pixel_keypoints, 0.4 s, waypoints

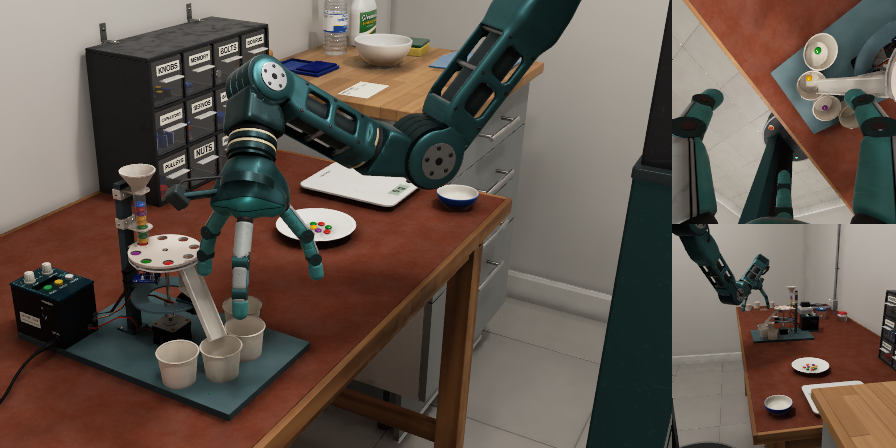R -103 71 1056, 0 95 32, 9 -31 94, 148, tips 0 -84 152, 73 42 152, -73 42 152. Camera 671, 2 -91 -41

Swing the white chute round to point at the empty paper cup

R418501510426680514435592511i500500500m499500499
